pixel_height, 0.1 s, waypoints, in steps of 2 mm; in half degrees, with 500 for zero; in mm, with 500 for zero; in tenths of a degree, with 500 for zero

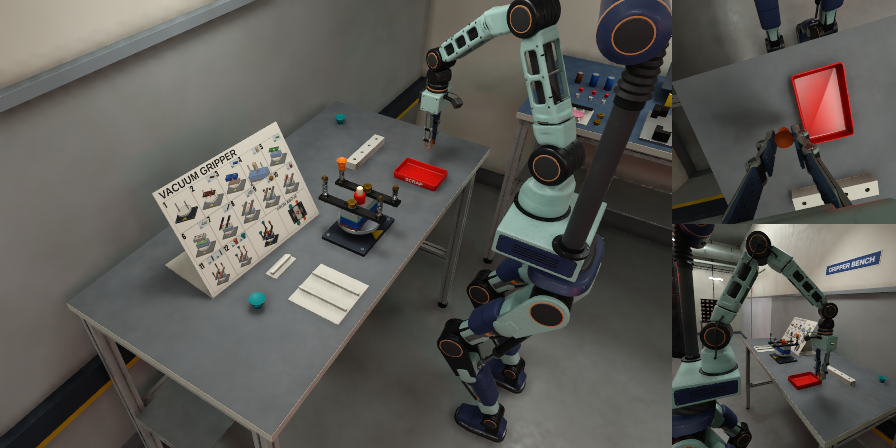R 308 915 1478, 0 100 1, -54 1 -84, 27. Base. Camera 1857, 0 65 76, 100 0 0

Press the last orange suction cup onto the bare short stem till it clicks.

R426141480499500500473 B500500500
